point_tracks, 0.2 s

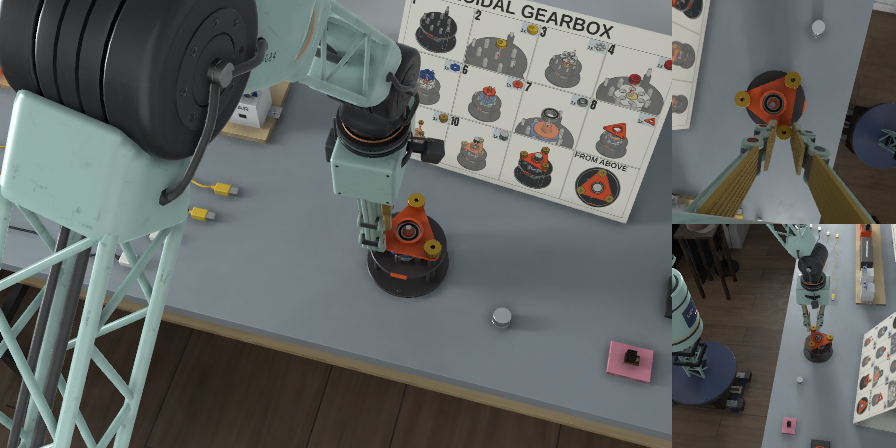R 59 7 1255, 6 51 86, -26 84 -48, 24. Camera 1204, -6 -51 -86
0: (374.6, 181.7, 1.152)
1: (379.6, 215.0, 1.266)
2: (372.4, 240.6, 1.244)

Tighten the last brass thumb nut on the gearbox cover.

0: (374.6, 181.5, 1.152)
1: (382.3, 219.6, 1.261)
2: (369.7, 235.6, 1.249)
